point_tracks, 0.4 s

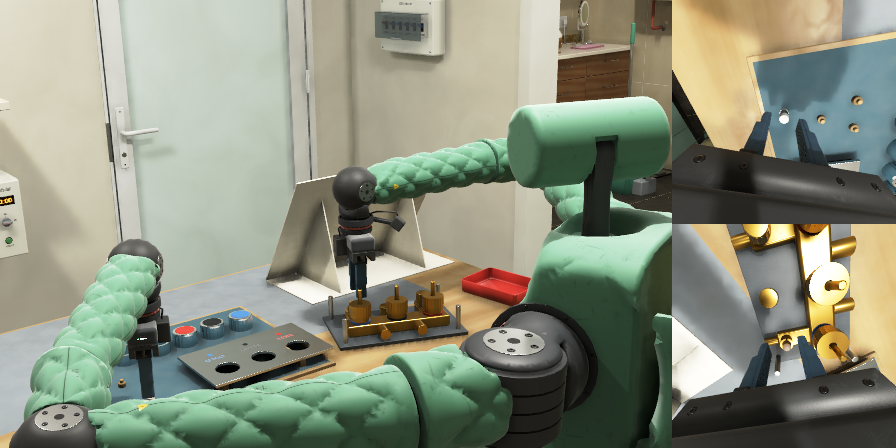R 45 129 1836, 4 96 29, 23 27 -93, 38. L -313 266 1504, 3 96 29, -23 -28 93, 35. Camera 737, -3 -96 -29
0: (355.2, 230.1, 1.802)
1: (353.6, 282.0, 1.863)
2: (360.9, 291.6, 1.810)
10: (139.5, 316.4, 1.469)
11: (145.8, 376.2, 1.530)
12: (147.0, 391.0, 1.478)

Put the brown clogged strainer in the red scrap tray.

0: (349.0, 237.0, 1.800)
1: (347.3, 288.6, 1.861)
2: (354.5, 298.5, 1.807)
10: (139.8, 320.1, 1.471)
11: (146.1, 379.7, 1.531)
12: (147.3, 394.6, 1.480)
